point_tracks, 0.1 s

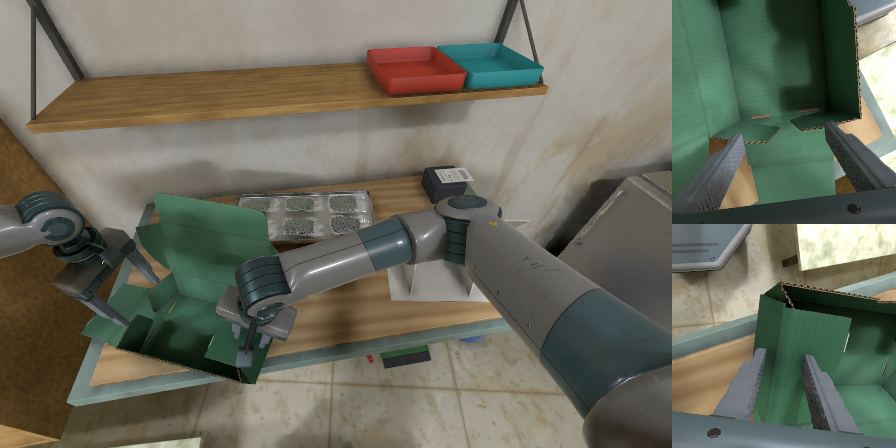R -179 237 627, -29 57 77, -93 -36 -8, 43. L -443 166 662, 4 68 73, -23 72 -66, 95. Base. Head 0 46. Camera 1540, 0 -69 -72
0: (255.1, 316.4, 0.535)
1: (264.6, 340.3, 0.629)
2: (236.1, 330.3, 0.624)
10: (103.3, 266.7, 0.574)
11: (118.3, 321.6, 0.625)
12: (152.5, 276.0, 0.700)
base: (0.000, 0.000, 0.000)
head: (-0.002, 0.802)

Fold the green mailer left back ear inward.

0: (254.5, 318.7, 0.542)
1: (265.4, 341.9, 0.637)
2: (237.2, 332.2, 0.633)
10: (104.0, 267.1, 0.579)
11: (118.8, 321.7, 0.629)
12: (152.8, 276.3, 0.704)
